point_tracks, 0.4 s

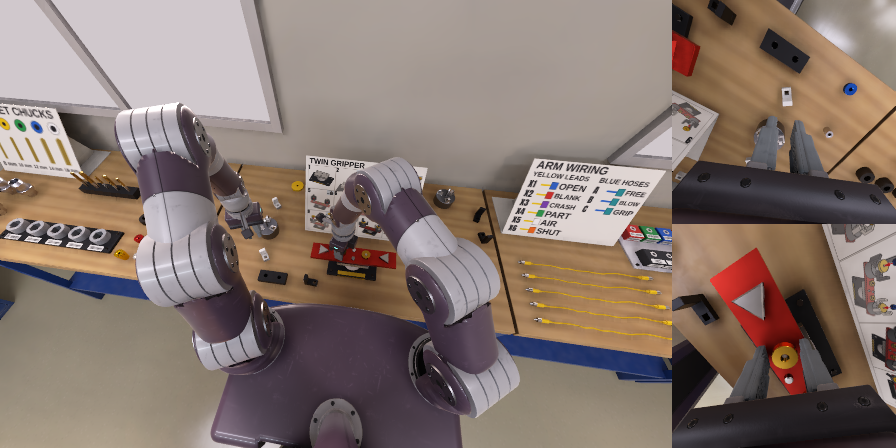R 21 94 852, 0 54 84, 44 -75 49, 40. L -263 28 786, 0 54 84, -98 19 -12, 19. Base. Head 8 57. Camera 859, 0 -54 -84
0: (341.9, 232.6, 0.751)
1: (337.2, 257.1, 0.838)
2: (344.5, 243.2, 0.867)
10: (241.1, 209.9, 0.685)
11: (247.0, 232.9, 0.784)
12: (259.5, 230.6, 0.788)
base: (0.000, 0.000, 0.000)
head: (0.145, 0.998)

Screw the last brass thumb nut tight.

0: (341.6, 232.4, 0.752)
1: (344.5, 257.1, 0.838)
2: (337.3, 243.0, 0.867)
10: (241.1, 209.9, 0.685)
11: (246.9, 232.9, 0.784)
12: (259.4, 230.6, 0.788)
